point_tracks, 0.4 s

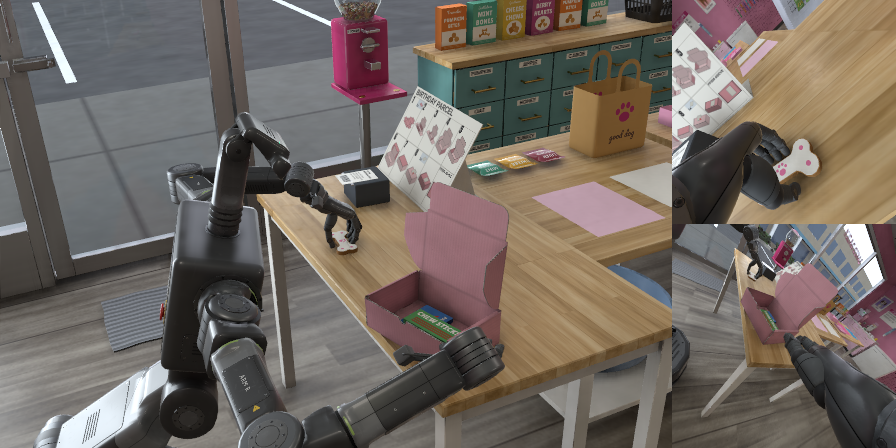R 218 283 1274, 9 80 59, 20 -60 78, 30, tips 55 104 74, 27 143 97, 5 153 102, -18 145 97, -40 123 85. L 19 47 2054, 5 89 45, -95 18 -24, 41, tips 16 -16 125, 21 -72 125, 4 -73 125, -12 -73 122, -27 -77 109. Base. Camera 1738, -5 -89 -45
0: (465.0, 340.9, 1.203)
1: (463.3, 402.7, 1.255)
2: (465.2, 380.1, 1.293)
3: (0.055, 0.104, 0.074)
4: (0.027, 0.143, 0.097)
5: (0.005, 0.153, 0.102)
6: (-0.018, 0.145, 0.097)
7: (-0.040, 0.123, 0.085)
10: (339.9, 200.2, 2.000)
11: (331.4, 242.3, 2.046)
12: (352.8, 238.2, 2.061)
13: (0.016, -0.016, 0.125)
14: (0.021, -0.072, 0.125)
15: (0.004, -0.073, 0.125)
16: (-0.012, -0.073, 0.122)
17: (-0.027, -0.077, 0.109)
base: (0.000, 0.000, 0.000)

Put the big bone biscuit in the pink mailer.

0: (465.0, 340.9, 1.203)
1: (463.3, 402.7, 1.255)
2: (465.3, 380.0, 1.293)
5: (0.005, 0.154, 0.101)
10: (339.9, 200.2, 2.000)
11: (334.0, 241.8, 2.048)
12: (350.2, 238.7, 2.059)
13: (0.015, -0.025, 0.125)
14: (0.021, -0.064, 0.125)
15: (0.004, -0.065, 0.125)
16: (-0.012, -0.064, 0.122)
17: (-0.027, -0.070, 0.109)
